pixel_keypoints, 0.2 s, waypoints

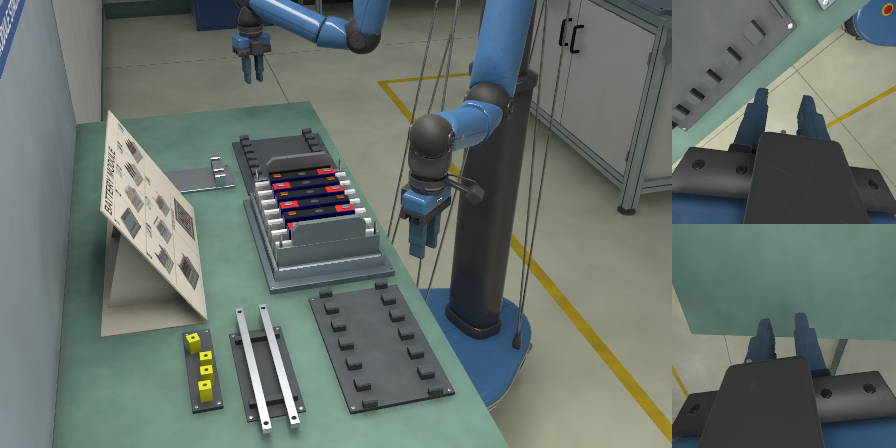R -230 -410 2128, 0 85 52, -89 24 -39, 24. L 162 40 1413, 0 85 53, 61 -42 68, 33. Base. Camera 895, 0 -85 -53

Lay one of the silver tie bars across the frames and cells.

R415218499424278499410282499 L591448499594523499579542499 B503523480
